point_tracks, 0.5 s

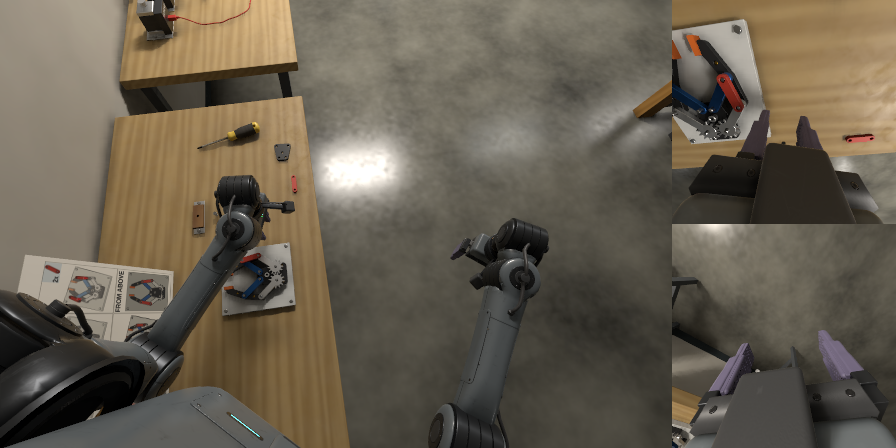R 349 102 778, 0 34 94, 85 50 -18, 94. L -195 9 817, 0 34 94, 16 -93 34, 40. Base. Camera 835, 0 -34 -94
0: (497.2, 251.4, 0.666)
1: (452.9, 252.0, 0.789)
2: (495.1, 275.6, 0.768)
10: (249.5, 209.1, 0.704)
11: (263.9, 216.1, 0.827)
12: (258.3, 237.4, 0.807)
base: (0.000, 0.000, 0.000)

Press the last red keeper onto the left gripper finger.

0: (497.1, 251.4, 0.666)
1: (452.8, 252.1, 0.789)
2: (495.0, 275.7, 0.768)
10: (271.2, 169.6, 0.738)
11: (289.4, 186.6, 0.856)
12: (270.0, 197.1, 0.845)
